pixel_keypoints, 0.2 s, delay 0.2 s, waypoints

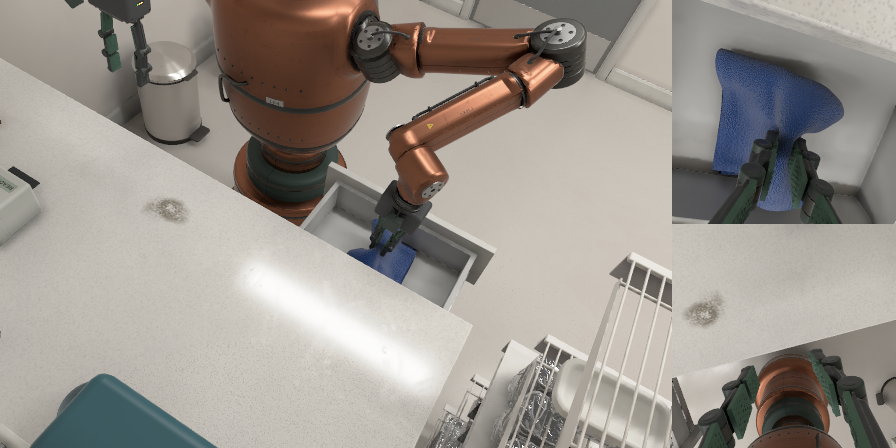R -399 -300 1076, -17 63 75, -85 -48 21, 58. L 100 46 1250, -22 52 83, -83 -54 11, 15. Camera 1873, 13 -58 -80

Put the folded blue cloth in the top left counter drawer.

R285180500 L545490527516517523526527527
